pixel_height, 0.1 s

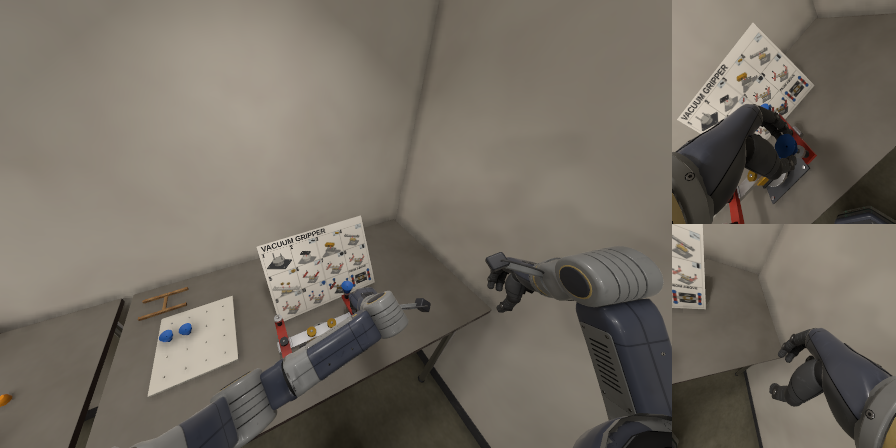R 364 436 298, 0 100 0, 33 0 94, 44, tips 15 18 124, 24 76 125, 6 76 125, -10 40 66, -22 39 59. L 92 611 352, 0 100 0, 15 0 -99, 28, tips 15 -24 124, 25 -67 125, 6 -68 125, -10 -43 56, -22 -42 51. Base. Camera 802, 0 61 79, 100 0 0

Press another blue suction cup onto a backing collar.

R498295366500500500501t500500500i500500500m500501500r500500500l500500500 L366316184500500500485t502480495i498510497m500509497r500500500l500500500
